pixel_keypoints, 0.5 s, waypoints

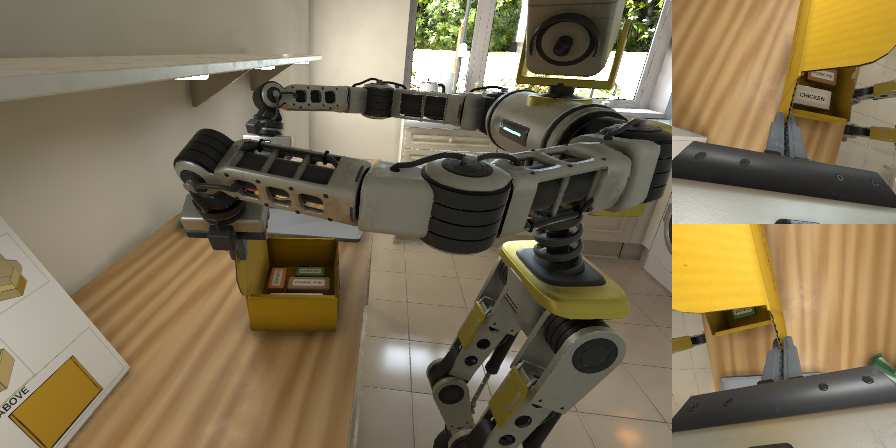R -160 -82 932, -4 99 12, -100 -4 -3, 2. L -157 44 646, -3 56 82, 100 4 1, 3. Base. Camera 487, 2 -92 -40

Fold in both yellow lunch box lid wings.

R432368500438447500423446500 L387473498413541498390540498 B500500500
